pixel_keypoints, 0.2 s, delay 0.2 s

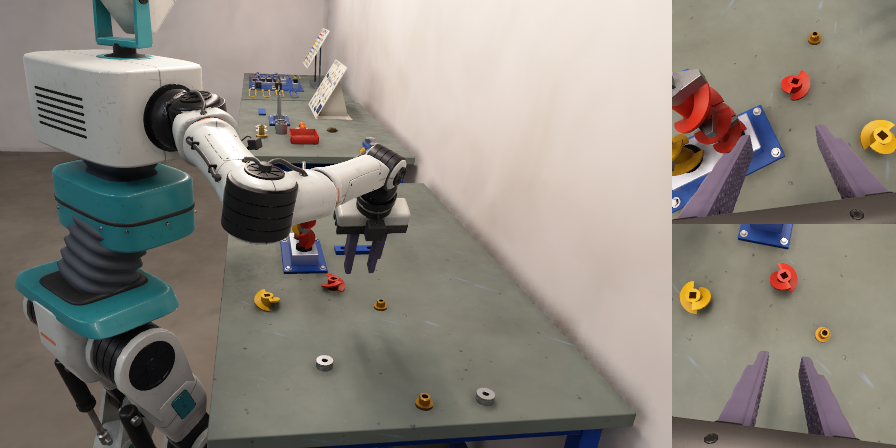R 47 82 1113, -12 68 72, 98 -2 18, 35. L -135 11 1333, 56 80 19, -19 35 -92, 72. Base. Camera 629, 5 -93 -37

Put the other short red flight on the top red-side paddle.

R558547430531611434560608436 L442465480469536477479514478 B500500500
